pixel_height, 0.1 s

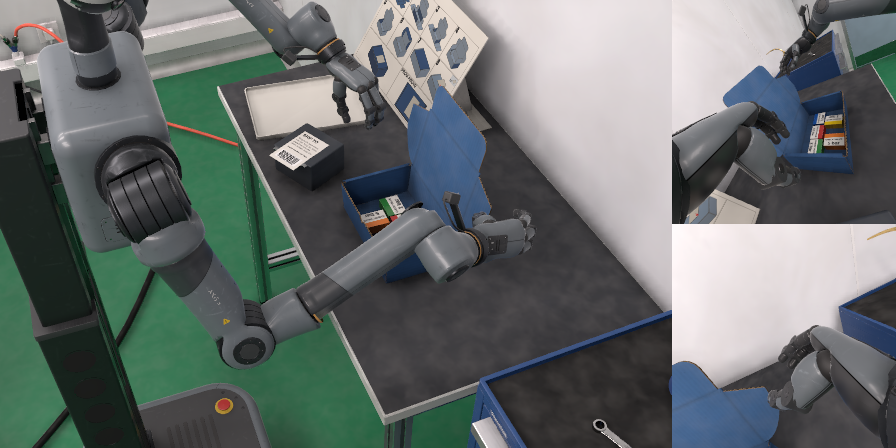R 277 1064 1083, 8 48 88, 99 2 -10, 46, tips 17 15 123, 26 78 125, 6 78 125, -15 79 121. L 26 1081 1406, 13 97 -22, -79 23 57, 48, tips 17 -14 124, 26 -78 125, 6 -79 125, -13 -40 66. Base. Camera 1271, -1 70 71, 100 2 0

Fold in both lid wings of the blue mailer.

R499217207500500500499t500500500i500500500m500500500r500500500 L358110197489486505501t500500500i500500500m500500500r500500500 B500500500
